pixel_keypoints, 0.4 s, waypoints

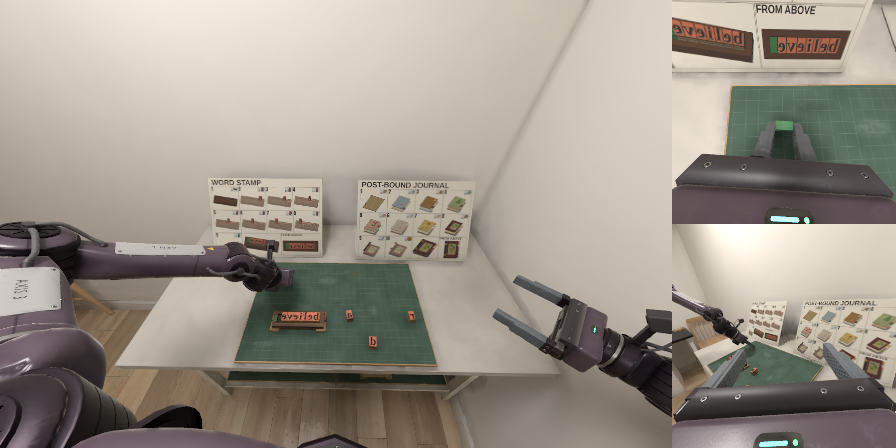R 348 146 442, -67 -42 61, 75 -40 54, 110. L -178 179 763, 7 25 97, 99 8 -9, 25. Base. Camera 1476, 0 -76 -66

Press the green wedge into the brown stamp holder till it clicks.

R757676501663639501684582500 L431565467448570472443568471
